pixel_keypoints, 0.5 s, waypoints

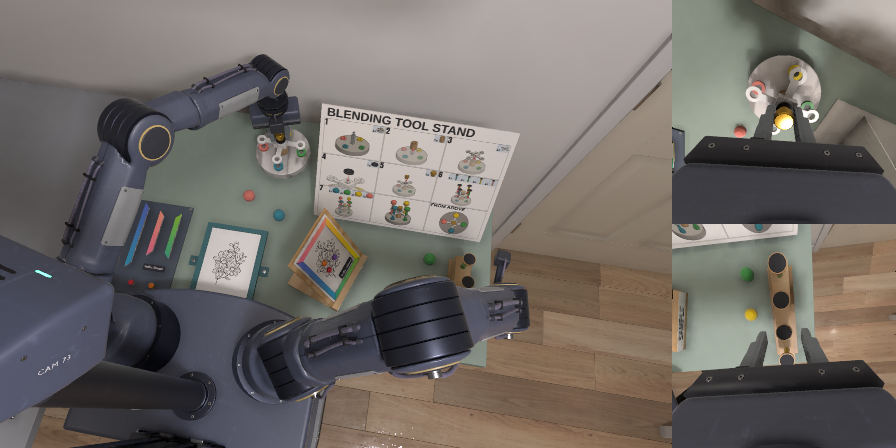R 284 163 980, 4 13 99, 98 16 -6, 48. L -140 -220 1171, 0 37 93, 99 -14 6, 26. Base. Camera 1105, 0 -37 -93

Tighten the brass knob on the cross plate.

R650619500 L437324500448373495437362504 B500500500
